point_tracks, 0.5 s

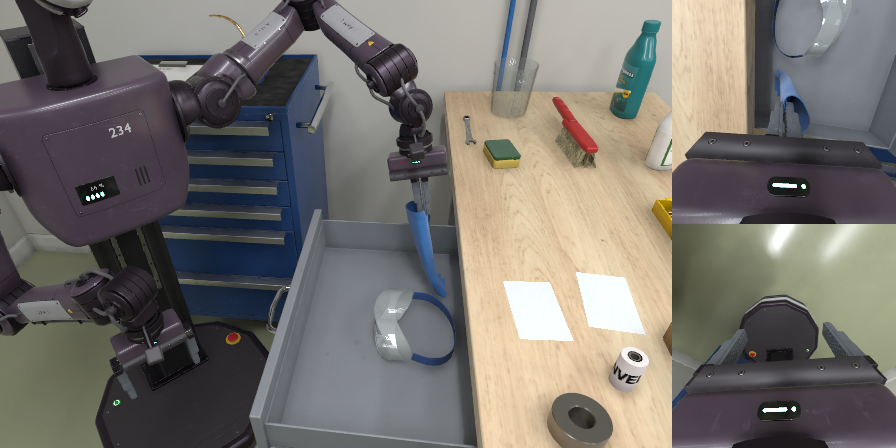R -319 277 864, 5 80 59, -80 38 -46, 110. L 179 -31 949, 19 91 38, -96 10 25, 3. Camera 737, -5 -80 -59
0: (144.5, 328.8, 0.793)
1: (195.9, 353.9, 0.894)
2: (127.9, 391.2, 0.834)
10: (415.1, 150.8, 0.904)
11: (417.0, 208.2, 0.952)
12: (428.2, 207.0, 0.946)

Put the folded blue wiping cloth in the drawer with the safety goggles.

0: (144.6, 328.9, 0.793)
1: (196.1, 354.1, 0.894)
2: (128.1, 391.4, 0.834)
10: (396.0, 176.8, 0.946)
11: (389.1, 230.0, 0.996)
12: (398.5, 230.5, 0.994)
